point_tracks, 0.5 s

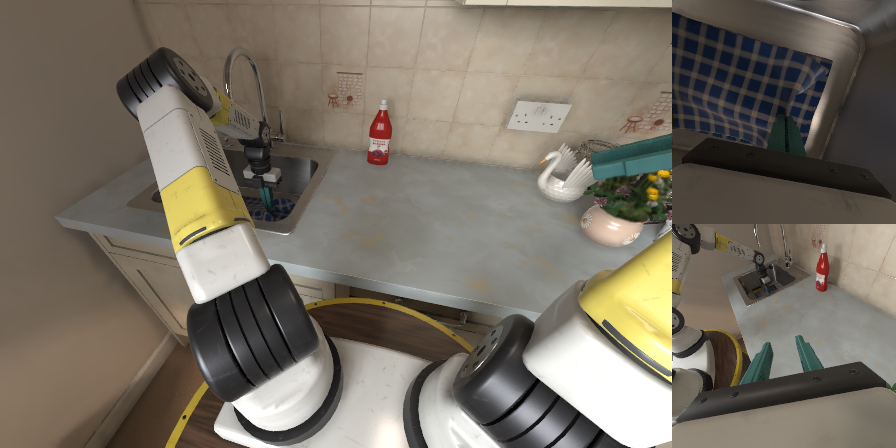R 450 -100 459, -68 13 72, 56 -54 63, 40. L -237 -68 960, 0 74 67, 97 16 -18, 2. Head 14 41. Camera 1409, 0 -75 -66
0: (722.0, 138.8, 0.373)
1: (601.8, 171.3, 0.440)
2: (599.9, 156.7, 0.478)
10: (261.9, 174.7, 0.880)
11: (270.9, 204.4, 0.958)
12: (265.1, 203.5, 0.962)
head: (0.245, 0.721)

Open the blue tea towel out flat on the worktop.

0: (721.8, 138.9, 0.373)
1: (601.7, 171.2, 0.440)
2: (599.8, 156.7, 0.478)
10: (255.7, 143.6, 0.784)
11: (266.6, 178.8, 0.866)
12: (260.0, 177.9, 0.869)
